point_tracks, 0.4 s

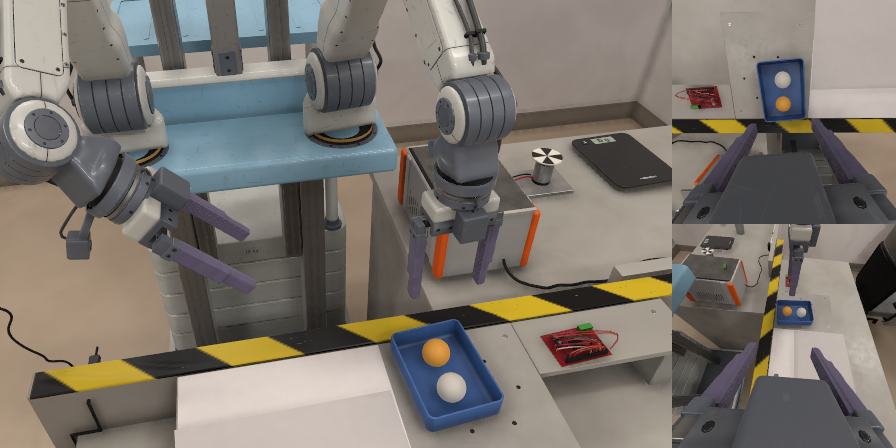R -110 37 671, 70 46 55, 19 62 -76, 80. L 143 73 749, 0 78 63, -96 18 -22, 80. Camera 700, 0 -78 -63
0: (148.7, 205.1, 0.604)
1: (236.6, 227.7, 0.709)
2: (242.6, 285.0, 0.632)
10: (458.3, 205.5, 0.674)
11: (410.0, 287.6, 0.739)
12: (481.1, 272.0, 0.760)

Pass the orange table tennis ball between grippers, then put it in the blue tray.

done
